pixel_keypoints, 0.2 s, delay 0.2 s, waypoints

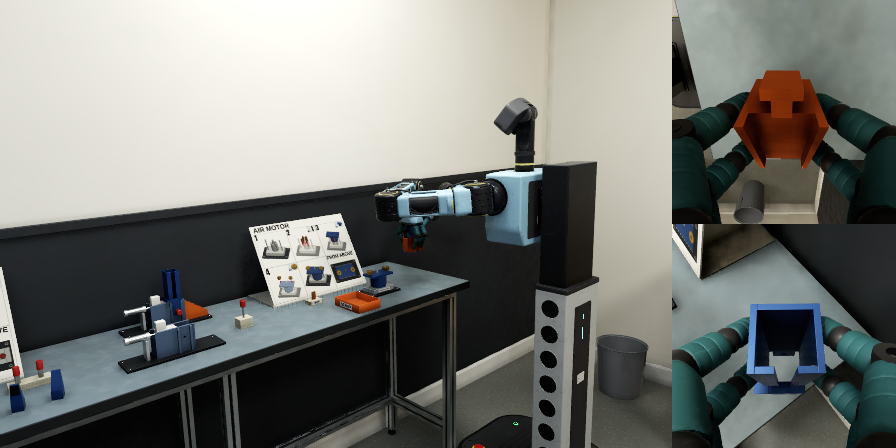R 312 15 2183, -72 69 8, -5 -16 98, 33, tips 19 -24 130, 19 25 131, -19 25 131, -19 -24 131. L 294 77 1990, 4 98 17, -63 -11 77, 33, tips 19 24 130, 19 -26 131, -19 -25 131, -19 24 130. Base. Camera 579, -4 -98 -17

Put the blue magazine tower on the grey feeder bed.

R604466498582495513583493506t500524490i500461480m500462480r500537481 L574482500571527497579530503t500476491i500539480m500539480r500463481 B500500500
